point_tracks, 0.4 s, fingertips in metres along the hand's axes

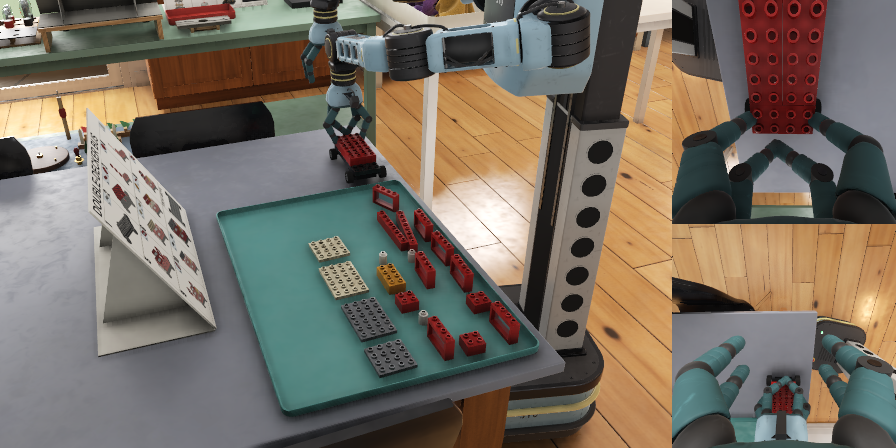R -21 -387 1760, 3 85 52, 95 -18 24, 80, tips 19 -48 131, 19 48 131, -19 48 131, -19 -48 131. L 24 -221 1691, 4 86 51, -96 18 -23, 50, tips 19 31 129, 19 -35 131, -19 -8 133, -19 -4 127. Base. Camera 1510, -3 -85 -52
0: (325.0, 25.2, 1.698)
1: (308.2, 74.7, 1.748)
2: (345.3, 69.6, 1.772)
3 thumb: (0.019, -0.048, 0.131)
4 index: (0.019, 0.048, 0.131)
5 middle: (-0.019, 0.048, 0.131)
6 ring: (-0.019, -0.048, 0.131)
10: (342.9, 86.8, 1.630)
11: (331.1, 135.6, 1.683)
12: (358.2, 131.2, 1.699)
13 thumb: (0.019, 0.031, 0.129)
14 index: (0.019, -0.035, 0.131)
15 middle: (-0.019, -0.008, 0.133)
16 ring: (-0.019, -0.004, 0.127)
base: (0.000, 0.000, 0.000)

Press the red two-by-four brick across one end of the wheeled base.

0: (324.7, 25.2, 1.698)
1: (307.9, 74.7, 1.748)
2: (345.1, 69.6, 1.773)
4 index: (0.019, 0.049, 0.131)
5 middle: (-0.019, 0.049, 0.131)
6 ring: (-0.019, -0.049, 0.131)
10: (343.2, 91.3, 1.634)
11: (334.3, 139.2, 1.690)
12: (355.5, 135.7, 1.703)
13 thumb: (0.019, 0.006, 0.122)
14 index: (0.019, 0.006, 0.116)
15 middle: (-0.019, 0.030, 0.104)
16 ring: (-0.019, -0.029, 0.107)
